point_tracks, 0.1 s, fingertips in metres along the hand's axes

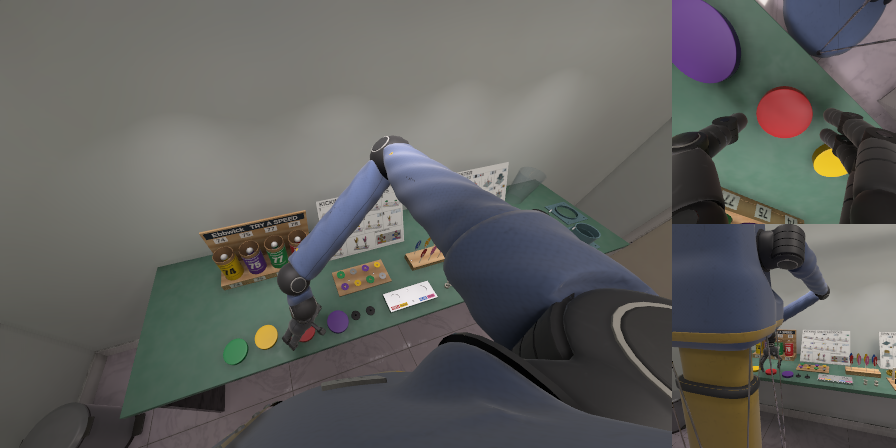R -121 391 848, -11 59 80, -60 60 -53, 100, tips 0 -61 177, 15 62 178, -15 62 178. Base. Camera 941, 0 -66 -75
0: (302.7, 318.1, 0.753)
1: (313.3, 313.3, 0.880)
2: (291.8, 340.1, 0.817)
3 thumb: (0.000, -0.061, 0.177)
4 index: (0.015, 0.062, 0.178)
5 middle: (-0.015, 0.062, 0.178)
base: (0.000, 0.000, 0.000)

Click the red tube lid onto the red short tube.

0: (302.8, 318.3, 0.762)
1: (313.1, 313.8, 0.888)
2: (292.2, 339.8, 0.826)
3 thumb: (0.000, -0.058, 0.177)
4 index: (0.015, 0.060, 0.178)
5 middle: (-0.015, 0.060, 0.178)
